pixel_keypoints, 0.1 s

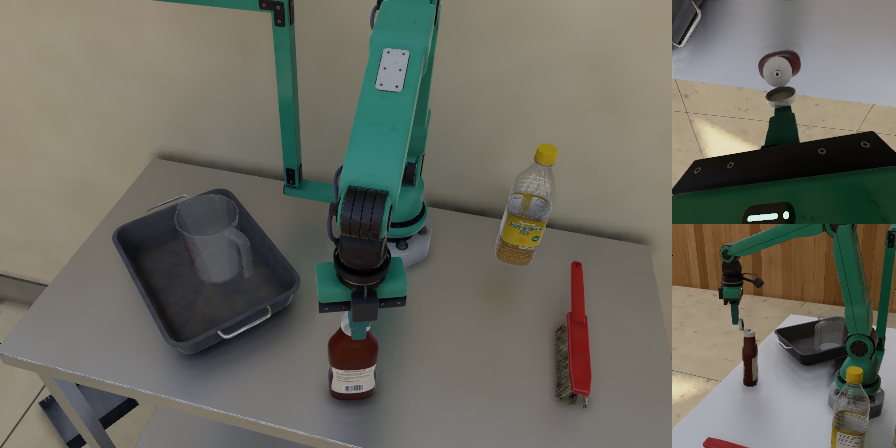R 31 146 765, 0 72 69, 99 -7 8, 0. Camera 872, 0 -72 -70

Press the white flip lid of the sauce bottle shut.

R521547533510633530527631530
